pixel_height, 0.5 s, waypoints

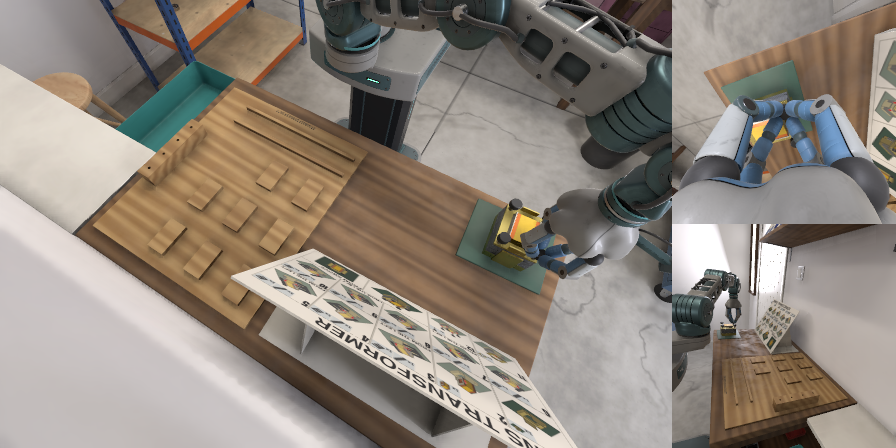R 367 517 191, 0 100 0, -100 0 5, 13, tips 0 -15 158, 16 0 158, 0 17 158, -15 0 158. Base. Camera 617, 1 91 42, 100 -1 0

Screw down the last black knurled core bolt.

R547249105500553500497t500500500i500500500m500498499r500500499 B500500500
